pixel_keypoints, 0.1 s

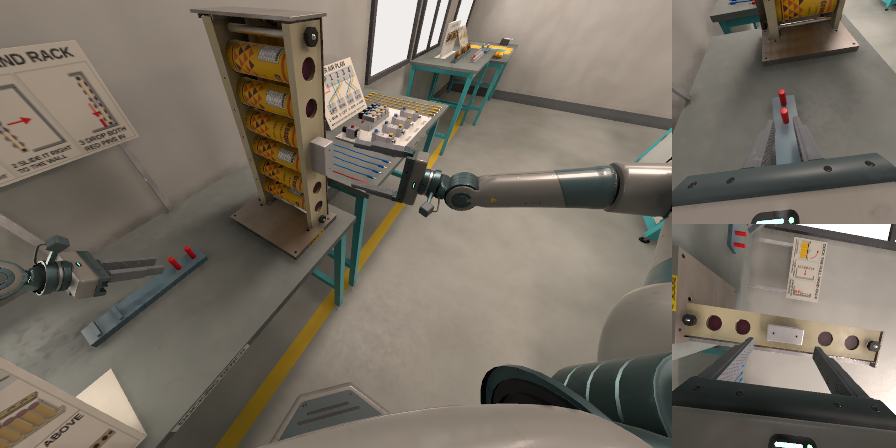R 58 -155 593, -91 -31 29, 0 -68 -73, 110. L -515 118 633, 40 5 92, 83 41 -38, 34. Base. Camera 625, 0 -68 -73

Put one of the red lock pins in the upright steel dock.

R566428500 L263570508 B500500500
